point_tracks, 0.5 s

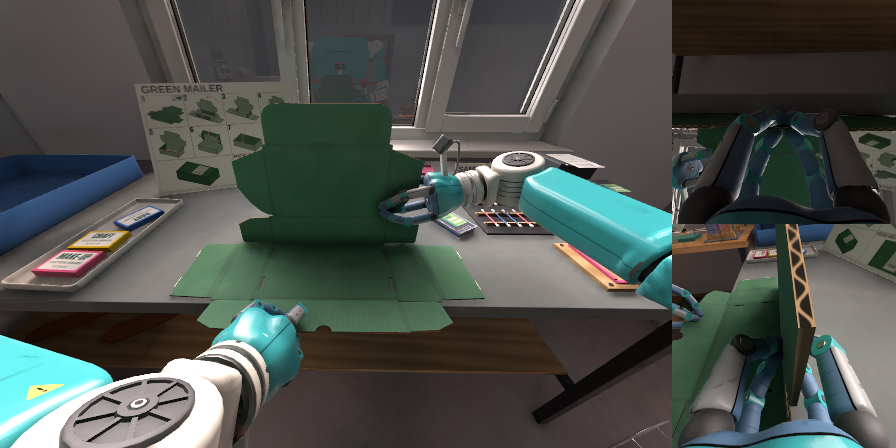R 92 -31 416, -96 21 20, 25 23 94, 6, tips 0 -9 122, 10 0 123, 0 10 123, -9 0 123. L -70 134 301, 8 11 99, -73 68 -1, 7, tips 0 9 122, 8 0 123, 0 -11 122, -11 0 122. Base. Head 0 35. Camera 1042, 0 -82 -57
0: (453.0, 190.9, 0.392)
1: (384.0, 204.0, 0.404)
2: (384.6, 208.2, 0.428)
3: (0.000, -0.009, 0.122)
4: (0.010, 0.000, 0.123)
5: (0.000, 0.010, 0.123)
6: (-0.009, 0.000, 0.123)
10: (237.3, 372.7, 0.182)
11: (275.6, 329.9, 0.301)
12: (290.3, 316.2, 0.301)
13: (0.000, 0.009, 0.122)
14: (0.008, 0.000, 0.123)
15: (0.000, -0.011, 0.122)
16: (-0.011, 0.000, 0.122)
base: (0.000, 0.000, 0.000)
head: (-0.001, 0.611)

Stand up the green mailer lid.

0: (452.9, 190.7, 0.392)
1: (383.3, 199.8, 0.383)
2: (385.0, 211.2, 0.449)
3: (0.000, -0.032, 0.122)
4: (0.034, 0.000, 0.122)
5: (0.000, 0.033, 0.123)
6: (-0.031, 0.000, 0.123)
10: (238.0, 370.7, 0.185)
11: (277.2, 329.5, 0.303)
12: (288.2, 319.3, 0.304)
13: (0.000, -0.009, 0.109)
14: (-0.021, 0.000, 0.099)
15: (0.000, 0.017, 0.101)
16: (0.018, 0.000, 0.101)
